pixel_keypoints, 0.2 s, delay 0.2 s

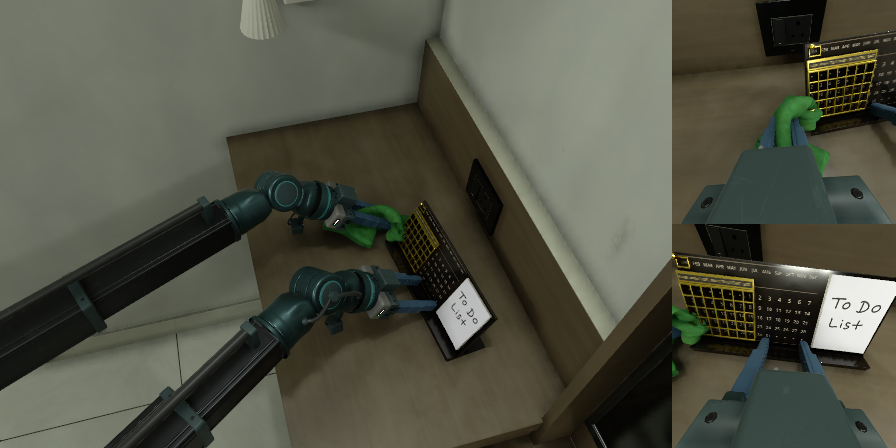R 150 121 1031, 75 9 66, 39 74 -55, 44. L 94 -10 1124, 81 19 55, 23 76 -60, 16. Camera 1706, 0 -61 -80

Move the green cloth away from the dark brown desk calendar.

R537601504575584507592630503 L498464508551491511545474506
